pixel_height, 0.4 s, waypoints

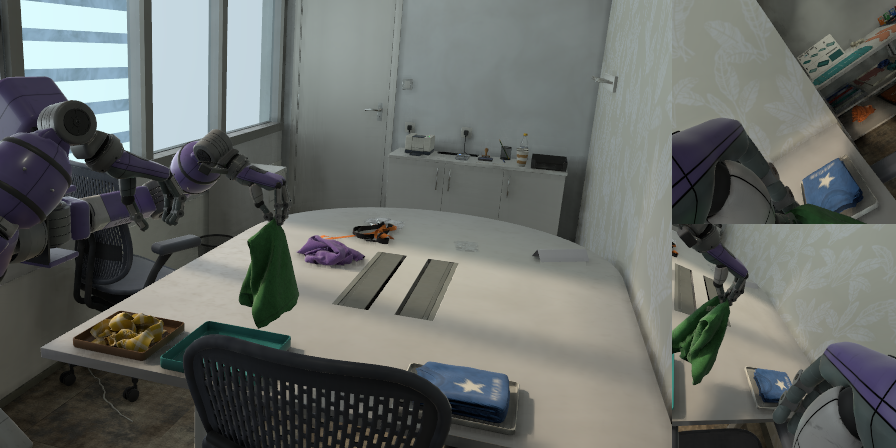R -295 309 1131, 17 98 12, 80 -21 56, 27, tips 15 26 124, 21 68 125, 4 67 125, -13 69 122. L -111 394 1493, 33 94 -7, -92 34 21, 0, tips 16 -35 125, 20 -50 126, 8 -49 126, -13 -47 122. Base. Camera 782, 1 26 97, 100 -6 0

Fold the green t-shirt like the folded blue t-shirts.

R154218473500500500499t500500500i500500500m500500500 L277219388500500500500t503468486i499518492m497509495r500500500 B500500500
